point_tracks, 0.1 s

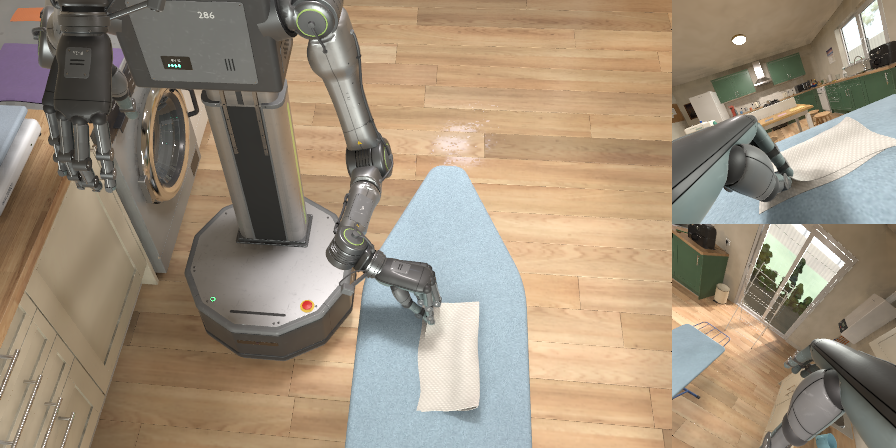R -311 -112 1057, 6 59 81, -12 81 -58, 114, tips 18 -13 147, 25 124 148, 5 125 149, -15 125 145, -33 123 122. L 210 211 1651, 44 79 42, -84 21 49, 0, tips 11 -47 148, 21 -56 148, 8 -54 74, -12 -51 66, -26 -50 60. Camera 2373, -6 -59 -80
0: (89.6, 81.8, 0.960)
1: (130.1, 110.6, 1.096)
2: (103.0, 180.7, 1.017)
3: (0.018, -0.013, 0.147)
4: (0.025, 0.124, 0.148)
5: (0.005, 0.125, 0.149)
6: (-0.015, 0.125, 0.145)
7: (-0.033, 0.123, 0.122)
10: (407.5, 276.7, 1.600)
11: (425.1, 318.2, 1.656)
12: (433.3, 316.9, 1.646)
13: (0.011, -0.047, 0.148)
14: (0.021, -0.056, 0.148)
15: (0.008, -0.054, 0.074)
16: (-0.012, -0.051, 0.066)
17: (-0.026, -0.050, 0.060)

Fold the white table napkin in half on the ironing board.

0: (89.4, 81.7, 0.960)
1: (130.0, 110.7, 1.096)
2: (102.9, 180.7, 1.017)
10: (408.6, 276.7, 1.599)
11: (426.2, 318.3, 1.654)
12: (434.4, 317.0, 1.645)
13: (0.019, -0.061, 0.143)
14: (0.022, -0.046, 0.144)
15: (0.008, -0.053, 0.075)
16: (-0.013, -0.051, 0.067)
